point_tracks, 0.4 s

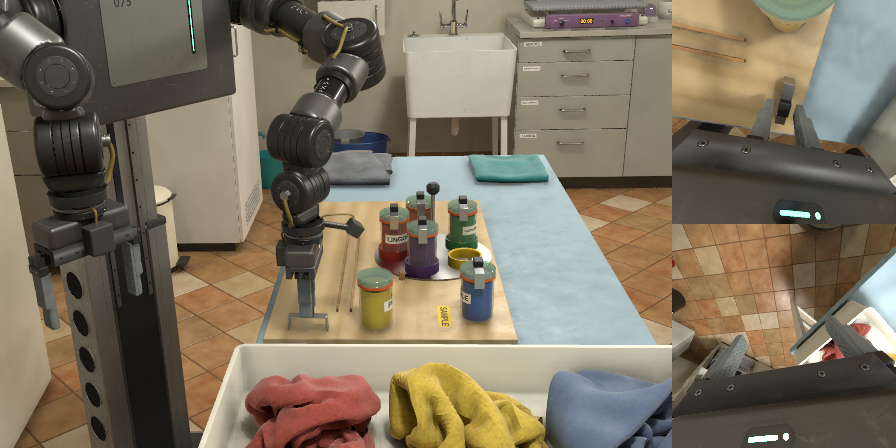R -310 99 1038, 4 93 36, 68 -29 68, 110. L -48 136 1360, 4 93 36, -11 36 -93, 28. Base. Camera 1522, -4 -93 -36
0: (79.6, 212.4, 0.995)
1: (47.0, 318.8, 0.994)
2: (136.2, 283.0, 1.083)
10: (302.8, 238.0, 1.317)
11: (304.5, 310.8, 1.337)
12: (308.5, 297.7, 1.382)
base: (0.000, 0.000, 0.000)

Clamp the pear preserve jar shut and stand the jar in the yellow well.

0: (79.4, 212.4, 0.995)
1: (46.9, 318.8, 0.994)
2: (136.1, 283.0, 1.083)
10: (303.0, 240.9, 1.318)
11: (304.8, 313.6, 1.339)
12: (308.6, 300.4, 1.384)
